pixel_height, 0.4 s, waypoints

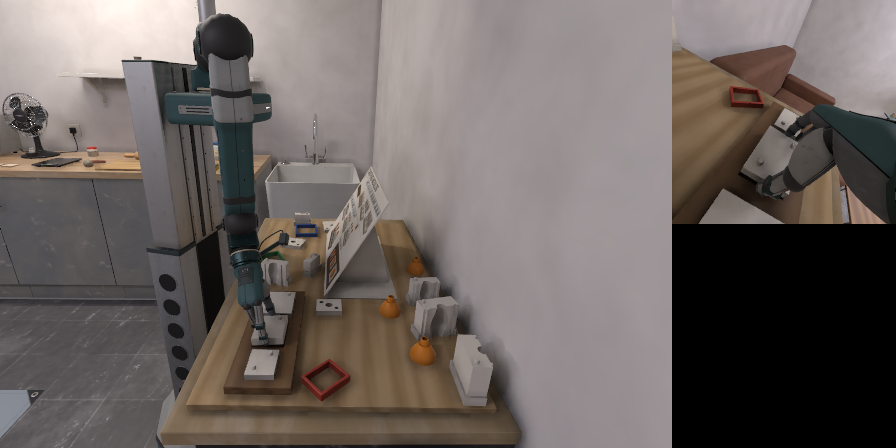R -133 475 622, 29 96 -2, -1 -2 -100, 50, tips 16 1 125, 15 88 125, 6 45 63. Base. Camera 528, 1 36 93, 100 -2 0

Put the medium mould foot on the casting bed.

R267328047500500500485t500526499i502475498m500500500 B500500500
